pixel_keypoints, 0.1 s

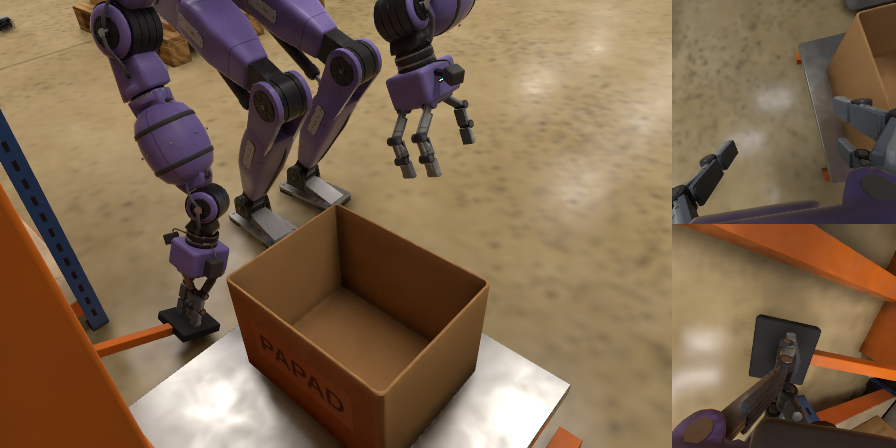R -307 186 1079, -24 91 34, -65 11 -75, 0. L 191 -111 884, 36 88 32, -69 48 -54, 128. Camera 873, -7 -78 -62

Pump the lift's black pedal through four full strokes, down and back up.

R363535489359610489351614489 L588303499
